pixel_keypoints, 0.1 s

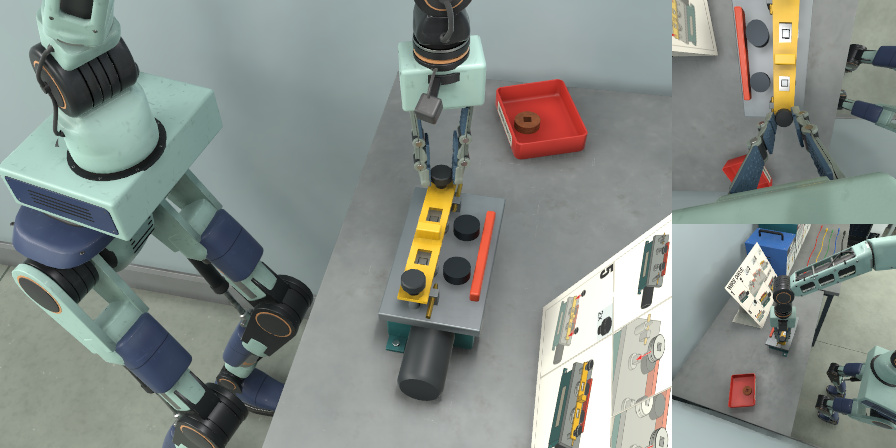R 137 -73 1027, 10 67 74, -99 7 7, 28. Camera 862, -10 -66 -74

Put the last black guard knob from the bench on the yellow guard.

R603311503611421501596415505
